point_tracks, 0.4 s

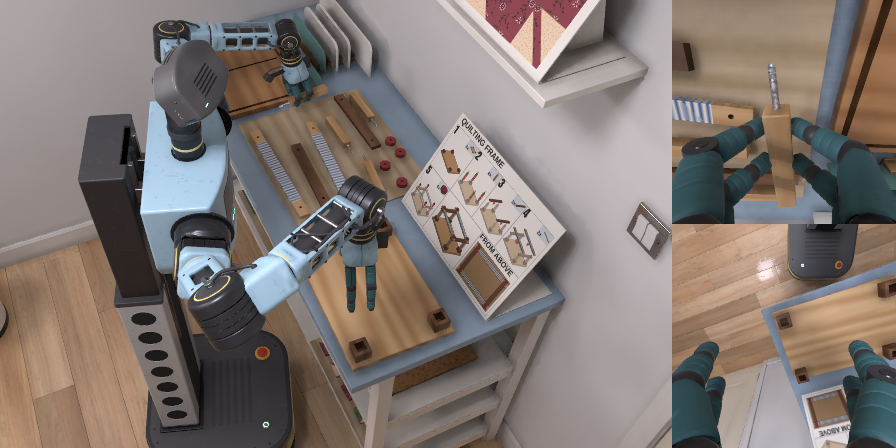R 40 102 1382, -2 65 76, -11 -76 64, 112, tips 19 -66 131, 19 66 131, -19 66 131, -19 -66 131. L -107 -373 2084, 11 59 80, -46 -68 56, 15, tips 19 11 129, 19 -20 130, -19 -17 130, -19 14 129. Base. Camera 2259, 1 -65 -76
0: (358.3, 236.5, 1.291)
1: (360.2, 304.0, 1.340)
2: (351.5, 249.0, 1.425)
3: (0.019, -0.066, 0.131)
4: (0.019, 0.066, 0.131)
5: (-0.019, 0.066, 0.131)
6: (-0.019, -0.066, 0.131)
10: (292.0, 63.4, 1.988)
11: (295.8, 91.6, 2.094)
12: (301.0, 98.5, 2.074)
13: (0.019, 0.011, 0.129)
14: (0.019, -0.020, 0.130)
15: (-0.019, -0.017, 0.130)
16: (-0.019, 0.014, 0.129)
base: (0.000, 0.000, 0.000)

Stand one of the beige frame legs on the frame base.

0: (358.0, 236.5, 1.291)
1: (360.0, 304.0, 1.340)
2: (351.2, 249.0, 1.424)
10: (301.5, 62.1, 1.966)
11: (300.1, 94.6, 2.062)
12: (303.7, 98.5, 2.051)
13: (0.019, -0.017, 0.111)
14: (0.019, 0.024, 0.099)
15: (-0.019, 0.024, 0.101)
16: (-0.019, -0.024, 0.102)
